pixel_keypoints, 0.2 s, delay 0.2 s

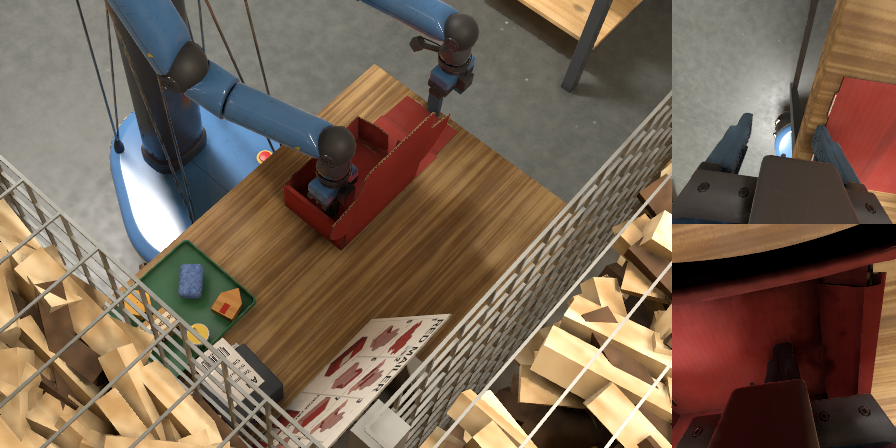R -10 -33 1971, -4 49 87, -67 63 -39, 0. L 241 -276 2119, -3 47 88, -67 65 -37, 73. Base. Camera 2503, 4 -48 -87

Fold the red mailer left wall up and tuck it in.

R497432505498473505491482505 L617255494594328491621290495 B500500500
